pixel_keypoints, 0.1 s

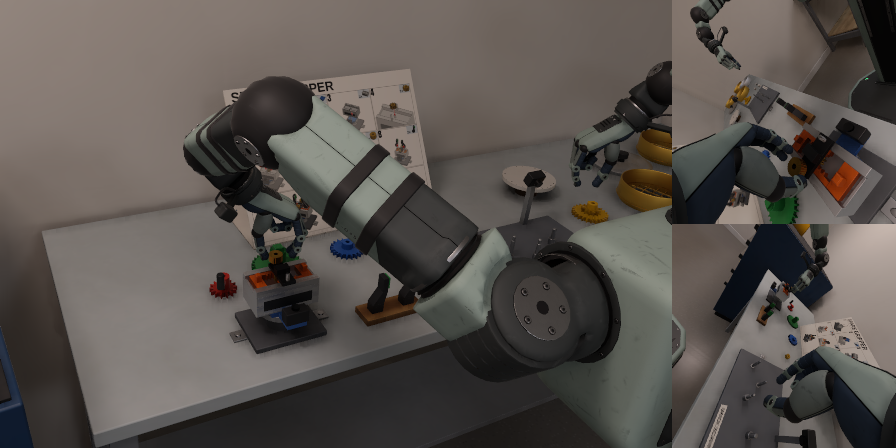R 437 -75 1176, -5 86 50, -100 -3 -6, 10, tips 12 23 104, 12 56 105, 5 37 62, -8 34 55. L -90 42 1051, -6 86 51, -94 13 -33, 30, tips 13 -18 104, 19 -61 105, 5 -61 106, -8 -34 56. Base. Camera 1520, 6 -86 -51

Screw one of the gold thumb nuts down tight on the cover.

R766336497757435497740434497t500500500i500500500m500500500r500500500 L441438497429548492450532505t500499500i501501500m500501500r500499499 B500500500
